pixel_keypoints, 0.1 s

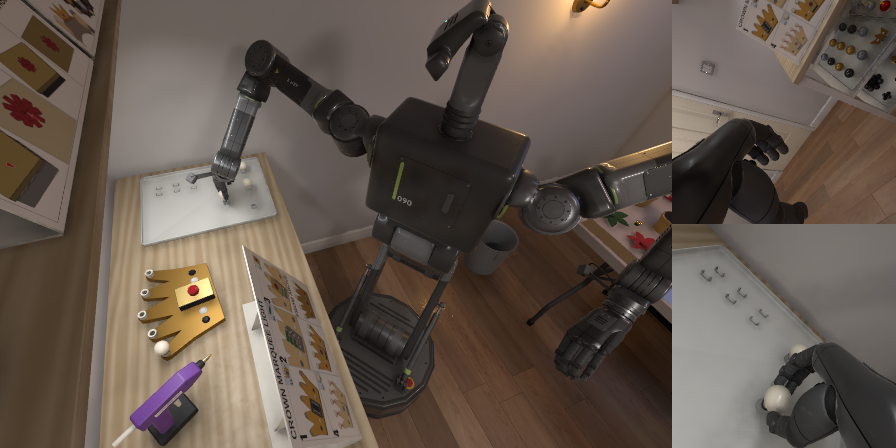R -392 -109 1183, -5 65 76, -48 -68 56, 27, tips 15 25 124, 24 68 125, 6 66 125, -9 41 57, -21 40 52. L 527 305 745, 0 92 38, 93 -14 33, 60, tips 15 -9 124, 21 -84 125, 4 -84 125, -12 -85 122, -27 -84 111. Base. Camera 896, 5 -65 -75

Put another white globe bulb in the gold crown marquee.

R374405464384452470381442464t502516496i499492498m500493498r499501499l500500500 L752638500748697500723712500t500500500i500500500m500500500r500499500l499497498 B500500500
